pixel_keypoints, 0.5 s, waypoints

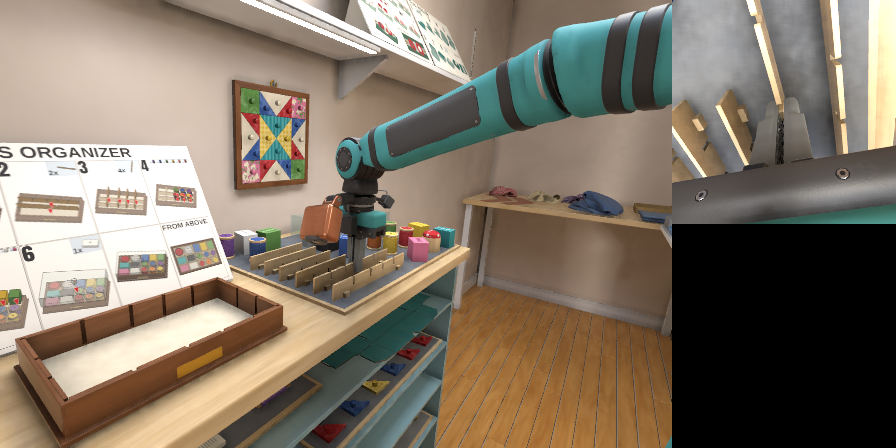R 41 88 759, -4 97 22, 79 17 -59, 3. Camera 1136, 4 -97 -22

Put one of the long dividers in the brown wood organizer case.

R522457488516540487522542492
